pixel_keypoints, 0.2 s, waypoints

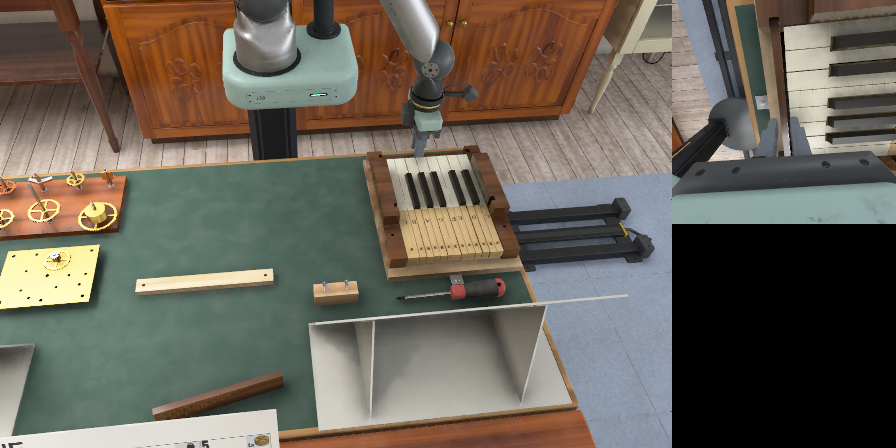R 179 -167 1228, -2 64 77, 12 76 -63, 16. Base. Camera 891, 2 -64 -76

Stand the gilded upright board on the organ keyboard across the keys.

R587294456576354463581376456 B500500500
